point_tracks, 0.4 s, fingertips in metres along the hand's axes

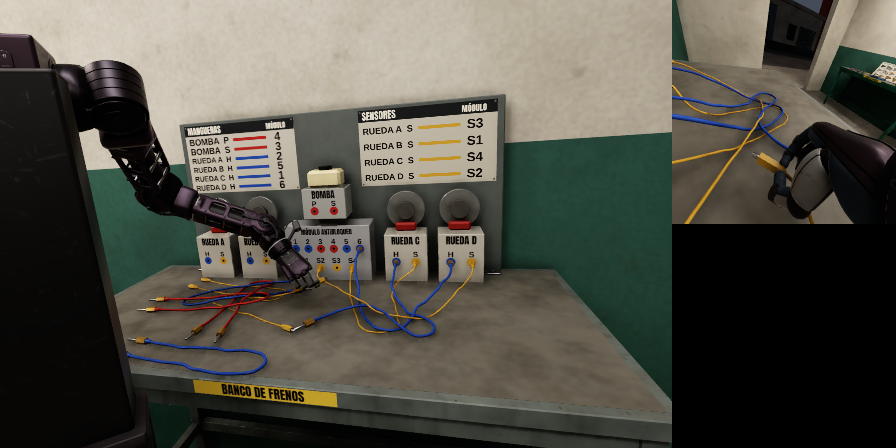R -53 161 969, 45 80 39, 46 16 -87, 1, tips 15 27 90, 16 44 91, 5 37 53, -8 35 47, -18 35 43. Base. Camera 423, -7 -97 -22
0: (290.6, 249.5, 0.922)
1: (312.4, 284.7, 0.978)
2: (315.8, 287.2, 0.960)
3 thumb: (0.015, 0.027, 0.090)
4 index: (0.016, 0.044, 0.091)
5 middle: (0.005, 0.037, 0.053)
6 ring: (-0.008, 0.035, 0.047)
7 little: (-0.018, 0.035, 0.043)
base: (0.000, 0.000, 0.000)

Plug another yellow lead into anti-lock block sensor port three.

0: (299.9, 246.9, 0.934)
1: (316.7, 280.6, 1.000)
2: (321.8, 282.3, 0.986)
3 thumb: (0.017, 0.039, 0.084)
4 index: (0.018, 0.033, 0.084)
6 ring: (-0.008, 0.036, 0.047)
7 little: (-0.018, 0.035, 0.042)
